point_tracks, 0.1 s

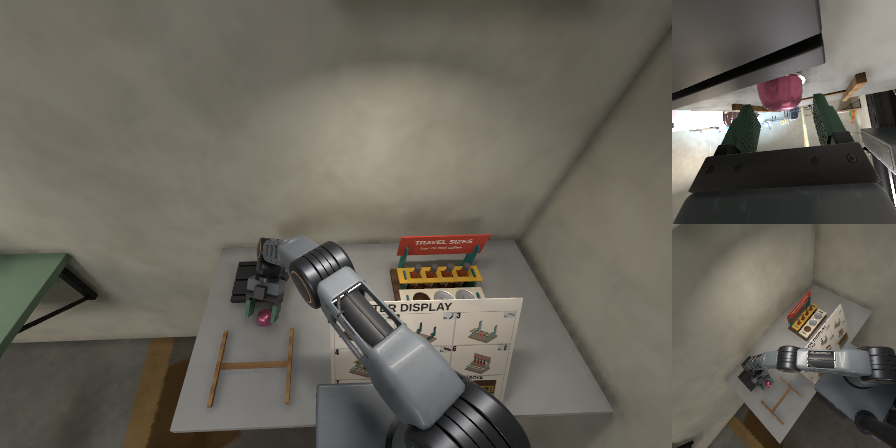R -214 261 849, -15 99 7, 97 16 -16, 66. Base. Camera 1620, 0 -68 -73
0: (267.1, 272.6, 0.841)
1: (247.6, 309.8, 0.856)
2: (275.3, 316.1, 0.842)
base: (0.000, 0.000, 0.000)

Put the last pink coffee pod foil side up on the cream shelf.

0: (267.9, 275.3, 0.851)
1: (248.6, 312.0, 0.866)
2: (276.0, 318.3, 0.852)
